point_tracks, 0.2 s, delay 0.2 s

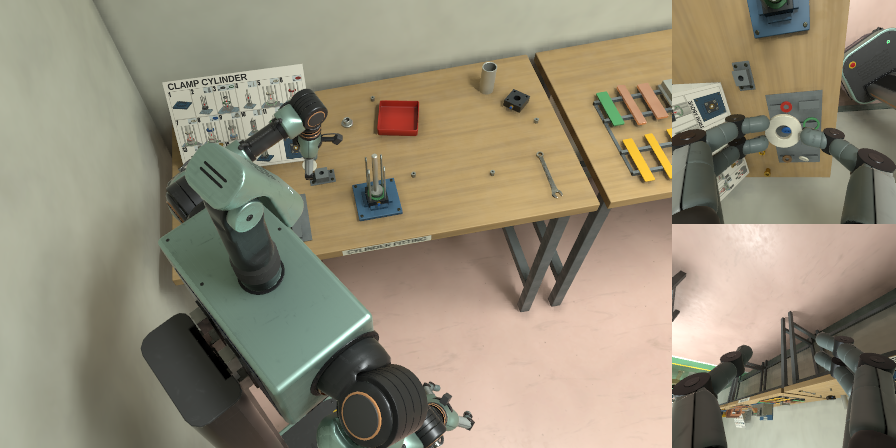R 258 408 1348, 40 10 91, -79 -47 40, 70, tips 0 -44 145, 12 43 147, -12 43 147. L -69 -156 1590, -2 48 88, -1 88 -48, 30, tips 0 25 130, 12 -22 131, -12 -23 131. Base. Camera 2317, -9 -54 -84
0: (435.8, 413.2, 1.239)
1: (466.1, 414.7, 1.331)
2: (432.0, 391.2, 1.366)
3: (0.000, -0.044, 0.145)
4: (0.012, 0.043, 0.147)
5: (-0.012, 0.043, 0.147)
10: (308.3, 137.6, 1.485)
11: (308.7, 172.6, 1.578)
12: (309.3, 157.1, 1.602)
13: (0.000, 0.025, 0.130)
14: (0.012, -0.022, 0.131)
15: (-0.012, -0.023, 0.131)
base: (0.000, 0.000, 0.000)

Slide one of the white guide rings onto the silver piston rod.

0: (435.9, 413.2, 1.239)
1: (466.2, 414.7, 1.331)
2: (432.1, 391.3, 1.366)
3: (0.000, -0.043, 0.145)
10: (330.6, 127.4, 1.477)
11: (332.7, 163.7, 1.568)
12: (331.6, 149.8, 1.592)
13: (0.000, 0.022, 0.128)
14: (0.012, -0.020, 0.131)
15: (-0.012, -0.021, 0.130)
